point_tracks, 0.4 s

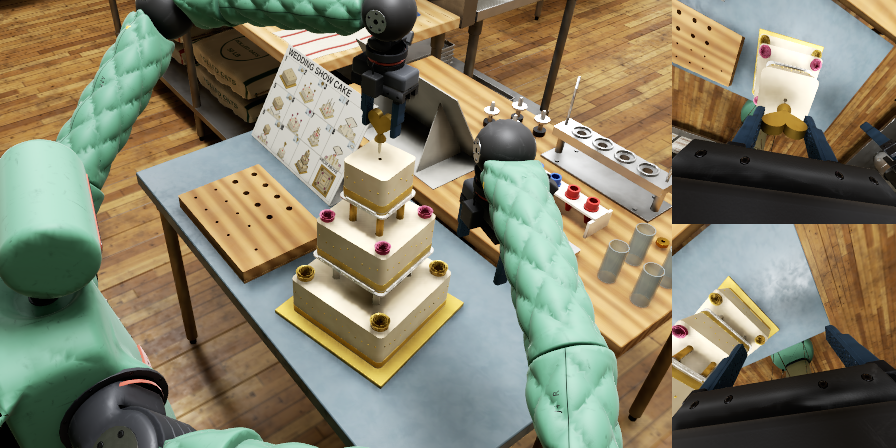R 241 47 1092, -1 75 67, 36 62 -69, 110. L 82 -180 1186, -2 75 67, 75 45 -48, 53. Base. Camera 1151, 1 -75 -66
0: (493.0, 195.6, 1.012)
1: (461.3, 227.0, 1.137)
2: (501.6, 278.4, 1.047)
10: (384.8, 62.3, 1.106)
11: (396.5, 130.5, 1.168)
12: (364.6, 115.4, 1.203)
base: (0.000, 0.000, 0.000)

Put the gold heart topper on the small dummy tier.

0: (493.1, 195.5, 1.013)
1: (461.4, 227.0, 1.138)
2: (501.7, 278.3, 1.048)
10: (383.9, 77.6, 1.124)
11: (393.4, 142.9, 1.189)
12: (366.0, 129.7, 1.219)
